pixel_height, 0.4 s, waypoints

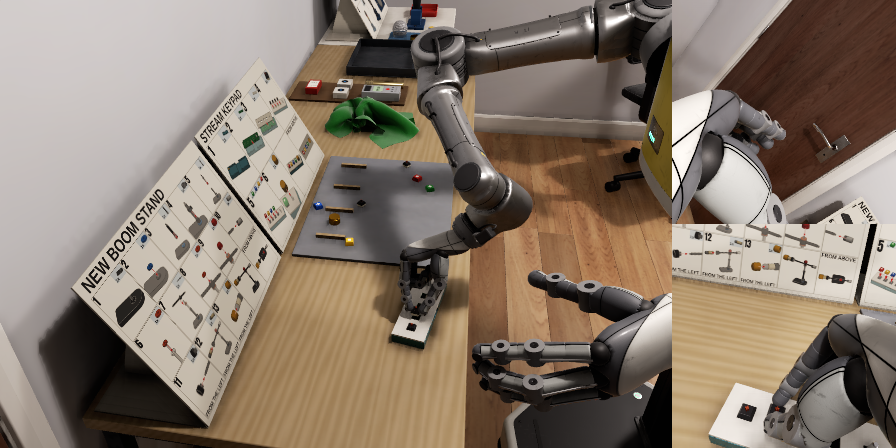R 115 746 803, -18 91 -38, -91 0 41, 1, tips 16 37 134, 18 61 136, 7 47 74, -11 44 66. L 154 406 420, -79 20 58, 57 -10 82, 104, tips 9 10 133, 25 -112 135, 6 -113 135, -11 -113 131. Base. Camera 794, -2 58 82, 100 3 0

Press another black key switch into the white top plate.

R415305044500500500499t501505499i501495499m500500500r500500500 L516313388 B500500500
